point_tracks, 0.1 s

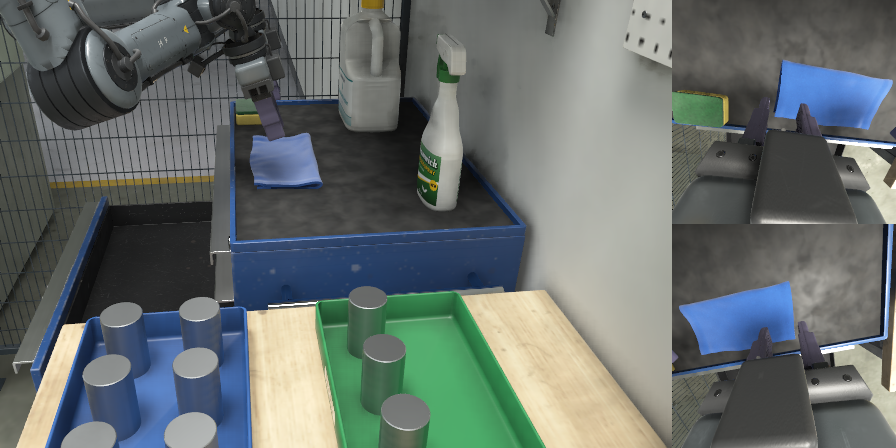R -103 -164 1041, 28 83 49, 11 48 -87, 40. L -127 -264 1222, 27 83 49, 11 48 -87, 40. Camera 1430, 2 -88 -48
0: (249.4, 58.3, 0.982)
1: (273.7, 120.2, 1.067)
2: (274.5, 132.2, 1.015)
10: (250.4, 31.1, 1.163)
11: (271.4, 94.8, 1.196)
12: (270.7, 86.0, 1.248)

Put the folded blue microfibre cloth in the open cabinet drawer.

0: (250.5, 59.2, 0.983)
1: (274.7, 121.0, 1.068)
2: (275.6, 133.1, 1.016)
10: (251.5, 32.0, 1.164)
11: (272.5, 95.6, 1.196)
12: (271.7, 86.7, 1.249)
